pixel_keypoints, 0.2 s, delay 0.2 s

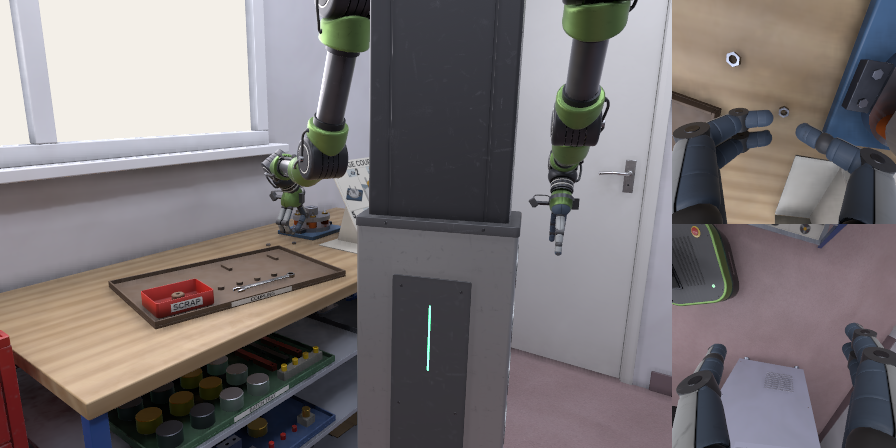R 631 55 1448, 1 97 23, 35 -22 91, 126, tips 0 -75 146, 12 74 147, -12 74 147. L -135 29 1628, 1 97 23, 54 -20 82, 22, tips 0 20 129, 12 -19 131, -12 -19 130. Base. Camera 436, -1 -97 -23

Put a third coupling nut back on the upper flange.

R722466500 L456471505462523508453528502t500500500i500500500m500500500 B500500500
